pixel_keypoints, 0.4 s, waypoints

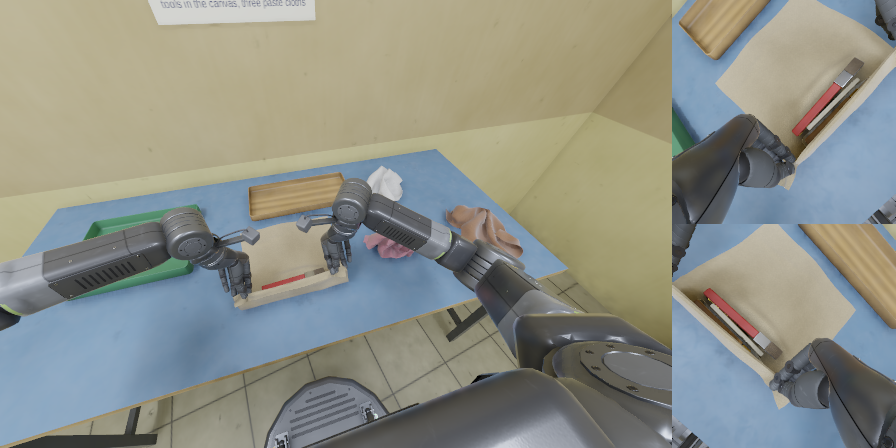R 0 118 602, 13 94 31, -44 -23 87, 0, tips 16 50 123, 25 45 124, 4 54 127, -12 47 122, -28 48 109. L -222 165 560, 13 94 32, 3 32 -95, 0, tips 15 -41 125, 21 -52 126, 2 -48 126, -12 -47 122, -28 -49 109. Base. Camera 600, 1 -67 -74

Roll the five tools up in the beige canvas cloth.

R490494563499561530495558531t503520490i494490495m500489495r500501500l500501500 L398522569407594532410588533t503472488i498519492m502507496r500499500l500499500 B500500500
